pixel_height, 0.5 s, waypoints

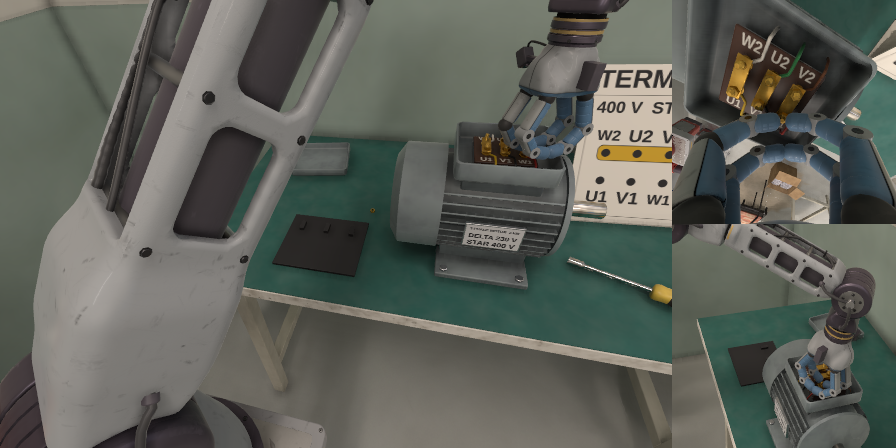R 277 305 458, -7 99 -16, 96 10 25, 4, tips 19 -11 131, 18 10 130, -18 6 130, -18 -6 129. Base. Camera 535, -5 68 73, 100 7 0

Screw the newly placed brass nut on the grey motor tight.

R530156228499541510496t500504498i500495498m500497498r500503498 B500500500
